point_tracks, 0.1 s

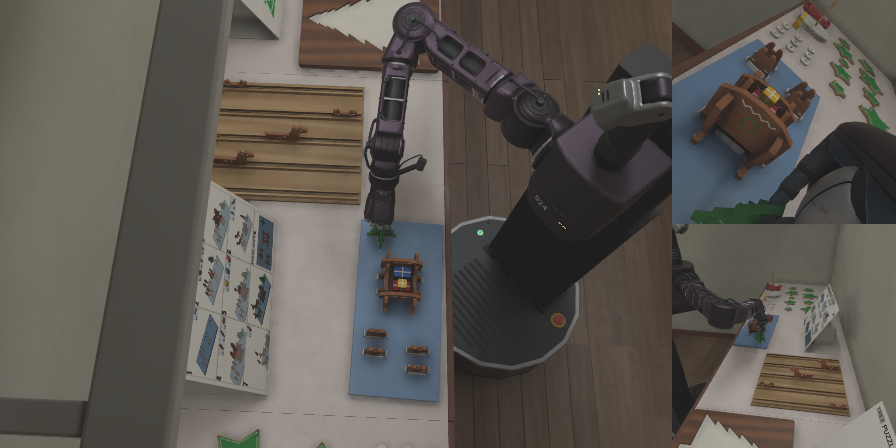R 109 -3 1481, 0 37 93, -11 92 -37, 0, tips 13 30 104, 13 48 105, 5 37 58, -8 35 51, -18 34 46. Base. Camera 1485, 0 -37 -93
0: (386.9, 200.1, 1.370)
1: (383.4, 217.4, 1.485)
2: (382.7, 225.6, 1.477)
3: (0.013, 0.030, 0.104)
4: (0.013, 0.048, 0.105)
5: (0.005, 0.037, 0.058)
6: (-0.008, 0.035, 0.051)
7: (-0.018, 0.034, 0.046)
base: (0.000, 0.000, 0.000)

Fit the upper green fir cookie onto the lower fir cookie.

0: (386.9, 200.2, 1.370)
1: (383.4, 216.4, 1.486)
2: (382.5, 226.8, 1.476)
3: (0.013, 0.025, 0.104)
4: (0.012, 0.053, 0.105)
